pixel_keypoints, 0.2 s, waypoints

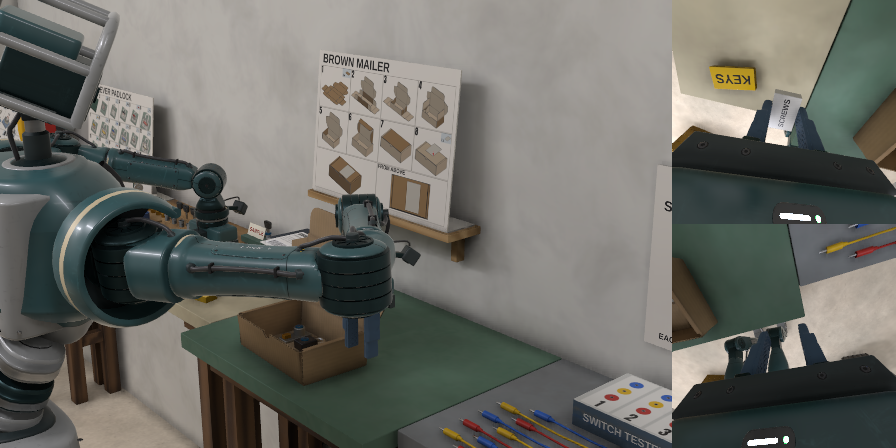R 39 185 1507, 2 95 30, 58 23 -78, 40. L -245 113 2002, 3 95 30, 65 21 -73, 33. Base. Camera 768, -2 -95 -30

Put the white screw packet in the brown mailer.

R523569500 L383477487393566488380557486 B500500500
